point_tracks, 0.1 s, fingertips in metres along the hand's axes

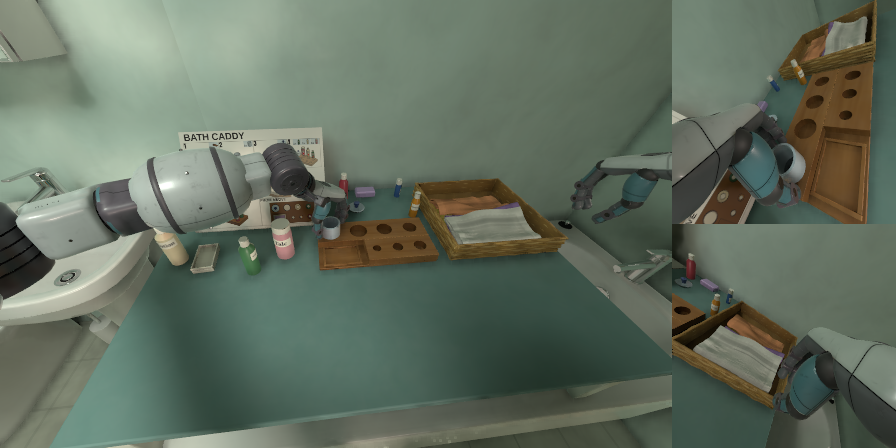R 589 -35 553, -1 72 69, -10 -69 72, 26, tips 22 35 153, 30 81 154, 6 82 155. L -17 2 705, 0 75 66, -64 51 -58, 73, tips 22 -11 153, 30 -104 155, 6 -104 155. Base. Head -6 41. Camera 527, 0 -75 -66
0: (636.7, 161.2, 0.469)
1: (599.8, 214.7, 0.536)
2: (582.4, 201.6, 0.569)
3 thumb: (0.022, 0.035, 0.153)
4 index: (0.030, 0.081, 0.154)
5 middle: (0.006, 0.082, 0.155)
10: (328.5, 189.4, 0.625)
11: (318.5, 232.2, 0.678)
12: (339.1, 216.1, 0.732)
13 thumb: (0.022, -0.011, 0.153)
14 index: (0.030, -0.104, 0.155)
15 middle: (0.006, -0.104, 0.155)
base: (0.000, 0.000, 0.000)
head: (-0.099, 0.722)

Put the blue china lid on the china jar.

0: (636.7, 161.2, 0.469)
1: (599.9, 214.7, 0.536)
2: (582.3, 201.6, 0.569)
3 thumb: (0.021, 0.034, 0.153)
10: (328.0, 186.5, 0.619)
11: (318.0, 229.9, 0.672)
12: (338.8, 213.7, 0.726)
13 thumb: (0.021, -0.011, 0.153)
15 middle: (0.006, -0.105, 0.155)
